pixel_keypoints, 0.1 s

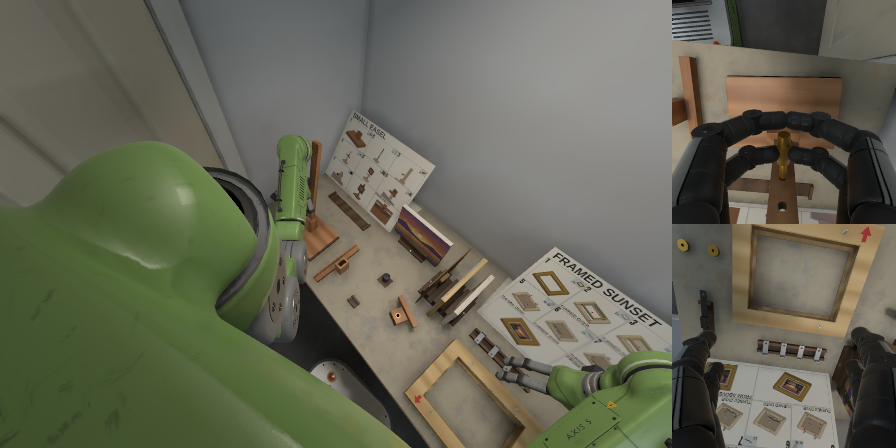R 425 358 534, 0 57 82, -75 -55 38, 126, tips 18 -74 147, 18 74 147, -18 74 147, -18 -74 147. L -133 -39 886, -9 64 77, -67 -60 43, 0, tips 19 7 130, 18 -4 130, -18 -11 130, -18 12 130. Base. Head 42 55. Camera 853, 0 -57 -82

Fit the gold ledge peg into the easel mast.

R748752500 L461443503460479503463484503t500492495i500514491m500513492r500487492 B500500500
